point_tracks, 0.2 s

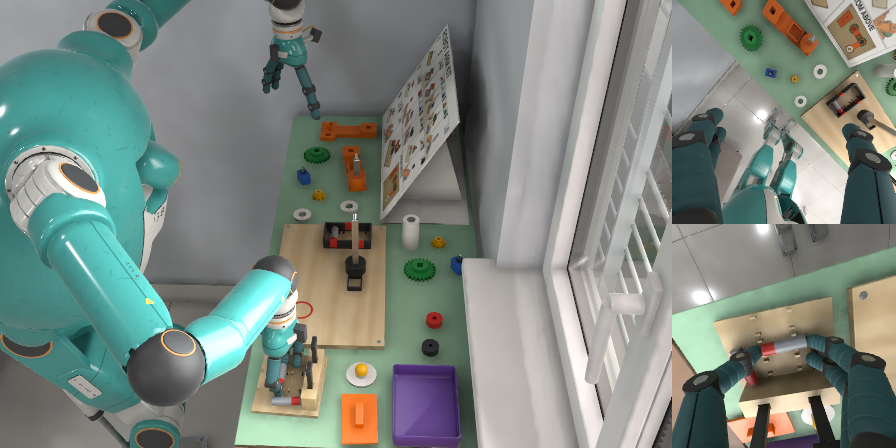R -90 262 1381, 3 76 65, 27 -63 73, 49, tips 0 -33 146, 12 32 146, -12 32 147. L -90 -259 1631, 2 76 65, 65 48 -59, 126, tips 0 75 145, 12 -74 147, -12 -74 147. Base. Camera 1114, -3 -76 -65
0: (278.3, 326.7, 1.302)
1: (276.9, 388.3, 1.356)
2: (289.4, 358.0, 1.406)
3: (0.000, -0.033, 0.146)
4: (0.012, 0.032, 0.146)
5: (-0.012, 0.032, 0.147)
10: (287.6, 44.5, 1.553)
11: (313.9, 111.3, 1.588)
12: (269.9, 84.1, 1.674)
13: (0.000, 0.075, 0.145)
14: (0.012, -0.074, 0.147)
15: (-0.012, -0.074, 0.147)
base: (0.000, 0.000, 0.000)

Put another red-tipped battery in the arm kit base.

0: (278.3, 326.9, 1.303)
1: (277.6, 386.9, 1.358)
2: (288.8, 359.7, 1.403)
3: (0.000, -0.030, 0.146)
4: (0.012, 0.029, 0.146)
5: (-0.012, 0.029, 0.147)
10: (287.6, 44.5, 1.553)
11: (313.9, 111.3, 1.588)
12: (269.9, 84.2, 1.674)
